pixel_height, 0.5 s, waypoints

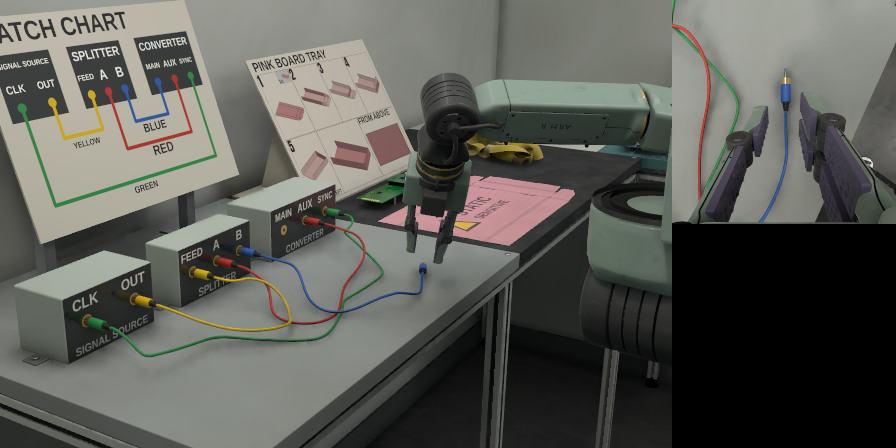R 131 427 1238, -5 88 47, 98 12 -13, 28. Camera 489, 0 31 95, 100 0 0

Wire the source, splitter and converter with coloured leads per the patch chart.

R423254033448495494500
